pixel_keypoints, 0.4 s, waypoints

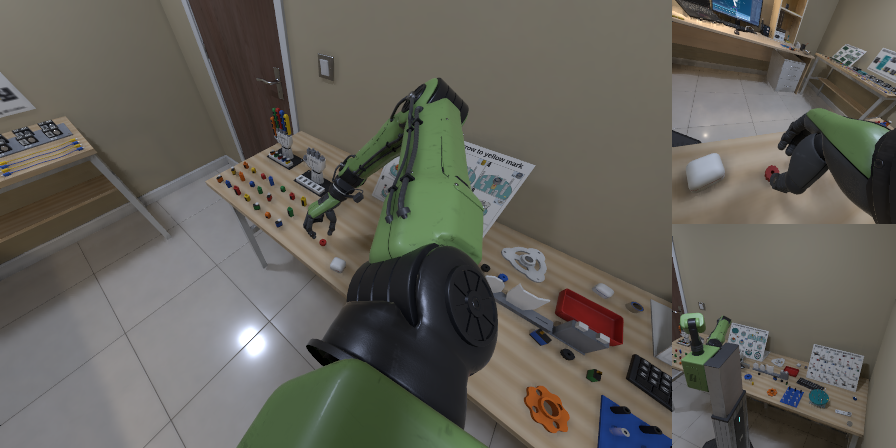R -47 30 742, 2 81 58, -99 10 -12, 36, tips 15 21 124, 23 73 125, 6 72 125, -10 41 66. Base. Head -58 50. Camera 645, 0 -64 -77

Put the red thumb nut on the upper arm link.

R484491510495524537476526541t500500500i500499500m500500500r500500500 B500500500
